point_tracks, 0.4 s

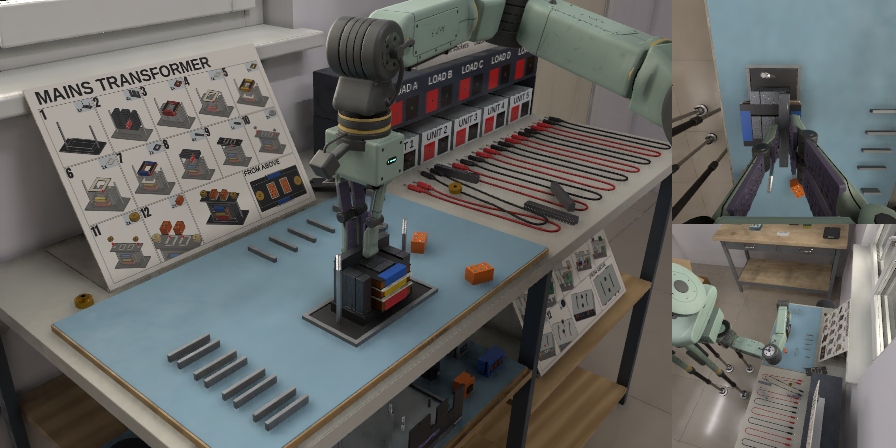R 35 21 885, 1 90 44, -74 -29 61, 11. Base. Camera 512, 0 -90 -44
0: (363.2, 151.8, 0.832)
1: (371.5, 243.0, 0.875)
2: (353.0, 235.6, 0.894)
base: (0.000, 0.000, 0.000)

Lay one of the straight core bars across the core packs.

0: (363.4, 152.6, 0.832)
1: (375.8, 245.6, 0.872)
2: (348.9, 234.7, 0.899)
